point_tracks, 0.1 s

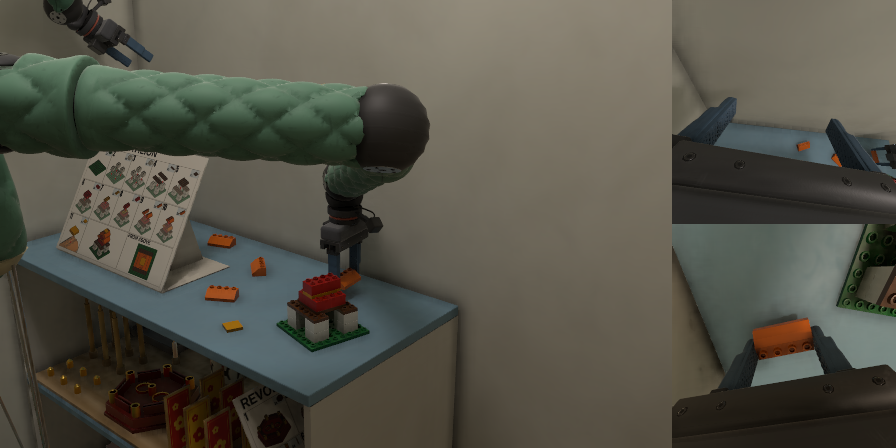R 18 108 1541, 1 95 32, -55 27 -79, 63. L -496 -411 1849, 65 46 60, 65 6 -76, 110. Base. Camera 643, -1 -95 -32
0: (343.7, 220.0, 1.503)
1: (354.5, 268.5, 1.574)
2: (332.8, 281.6, 1.509)
10: (94.5, 27.9, 1.777)
11: (147.4, 54.9, 1.800)
12: (124.0, 60.5, 1.898)
base: (0.000, 0.000, 0.000)

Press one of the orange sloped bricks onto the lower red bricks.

0: (342.9, 198.7, 1.474)
1: (353.8, 250.1, 1.539)
2: (331.7, 260.4, 1.485)
10: (94.4, 27.9, 1.777)
11: (147.4, 54.9, 1.800)
12: (123.9, 60.4, 1.898)
